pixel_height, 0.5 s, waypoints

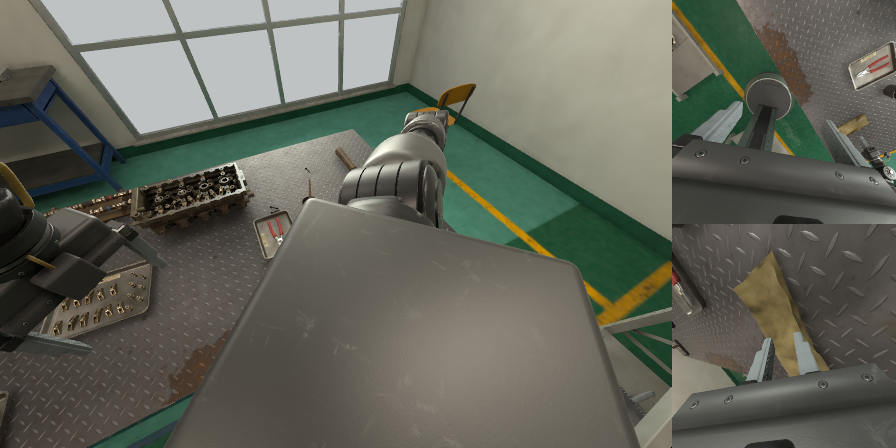R 165 756 557, -49 84 -22, 81 53 23, 28. L -288 300 103, 0 100 0, 32 0 95, 110. Camera 832, 0 79 61, 100 0 0

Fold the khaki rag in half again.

R363220087494564468507 L119298533
